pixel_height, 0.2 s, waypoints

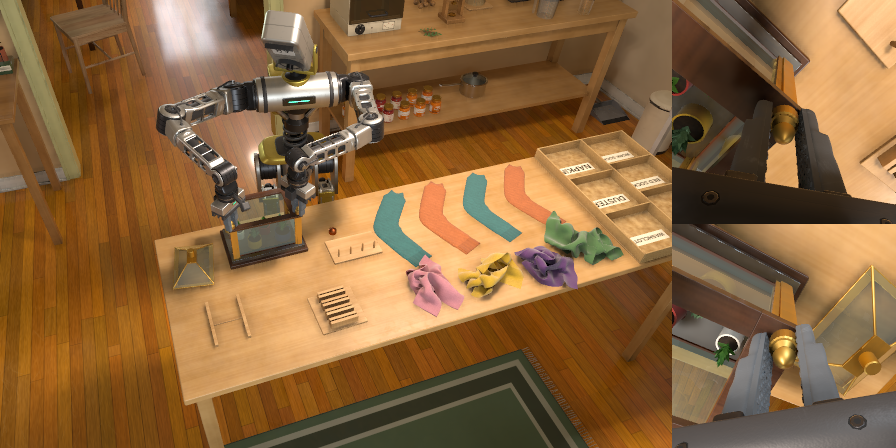R -300 1268 1298, 0 100 0, -50 0 -87, 19. L -89 1267 1375, 0 100 1, 76 0 -65, 19. Base. Camera 1449, 2 69 72, 100 -3 0

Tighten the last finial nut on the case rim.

R231224182500500500515 L298209183500500500515 B500500500
